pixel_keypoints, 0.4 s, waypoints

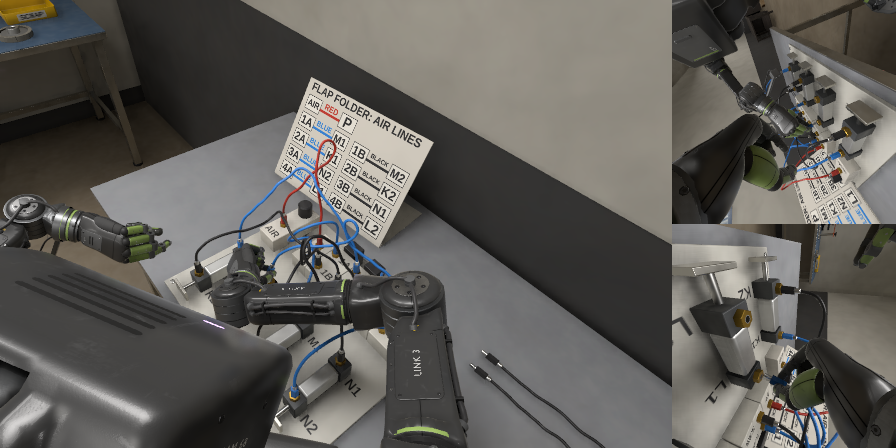R -147 101 925, 52 5 85, -71 -53 47, 0, tips 15 36 124, 16 56 125, 6 45 62, -10 44 56, -22 42 51. L -353 28 858, 71 -16 69, -63 -58 51, 11, tips 15 -28 124, 15 -66 125, 6 -43 74, -10 -40 66, -21 -39 60. Base. Camera 826, 6 -70 -71

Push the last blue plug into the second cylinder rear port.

R391571500t501515495i502487495m500500500r500500500l500500500 L260538500320512502329527498t500500500i500500500m500500500r500500500l500500500 B500500500
